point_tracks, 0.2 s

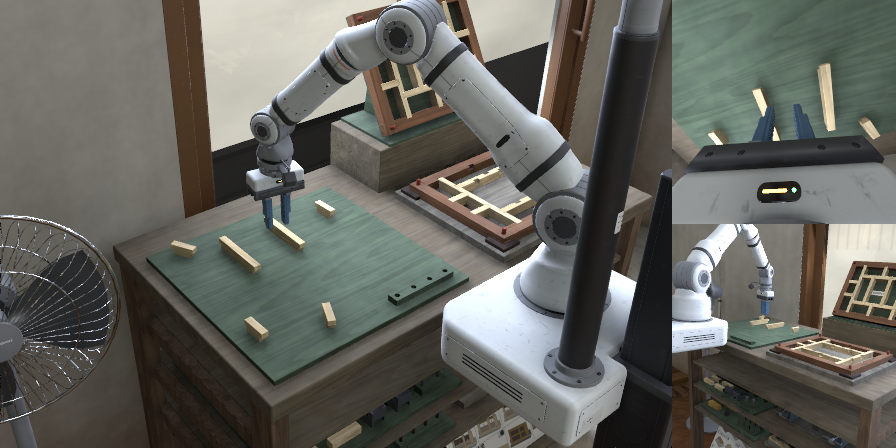R -124 -9 1661, 0 84 54, -88 26 -40, 26. Camera 996, 1 -84 -54
0: (274.0, 169.1, 1.596)
1: (286.1, 216.1, 1.670)
2: (266.2, 221.6, 1.652)

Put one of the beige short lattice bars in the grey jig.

0: (249.2, 174.5, 1.585)
1: (261.4, 220.9, 1.662)
2: (242.3, 227.6, 1.639)
